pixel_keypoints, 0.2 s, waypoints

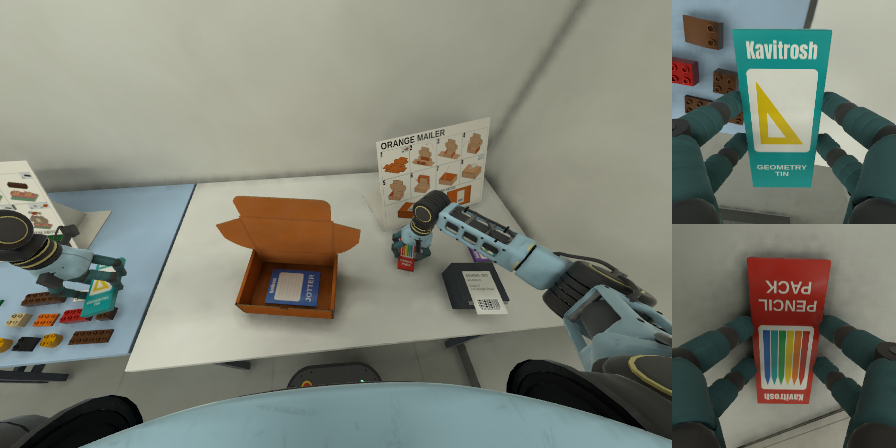R 233 89 728, 0 59 81, -98 -17 12, 43, tips 19 -28 130, 19 32 131, -19 30 131, -19 -29 131. L -553 141 533, 0 59 81, 95 -25 18, 50, tips 19 32 130, 19 -35 131, -19 -35 131, -19 32 131. Base. Head -4 54. Camera 654, 0 -59 -81

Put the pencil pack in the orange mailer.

R584501457580537463564533462t500515496i500475493m500474492r500522494 L217551501282581498256592503t500488498i500521496m500520496r500480495 B500500500
